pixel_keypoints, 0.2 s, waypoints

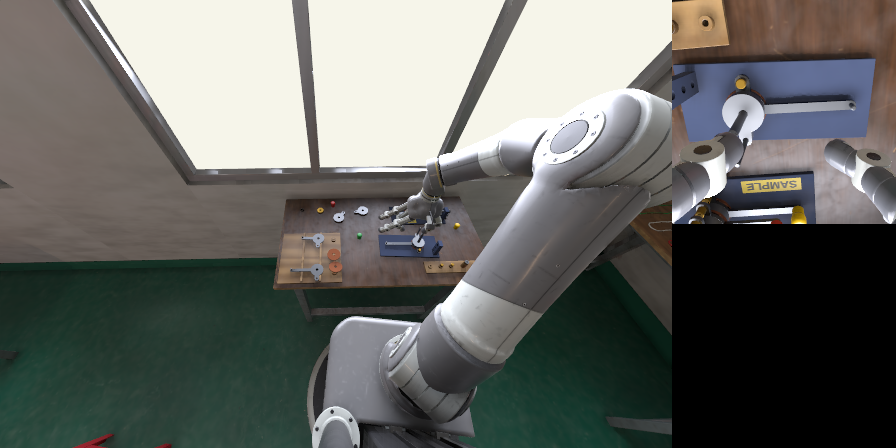R 297 16 853, 0 59 81, -99 -9 7, 60, tips 0 -43 175, 30 125 157, 0 41 178, -30 124 157. Base. Camera 1595, 0 -59 -81

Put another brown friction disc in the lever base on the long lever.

R580477500584510495560502505t500500500i500499500m500500500r500499501 B500500500
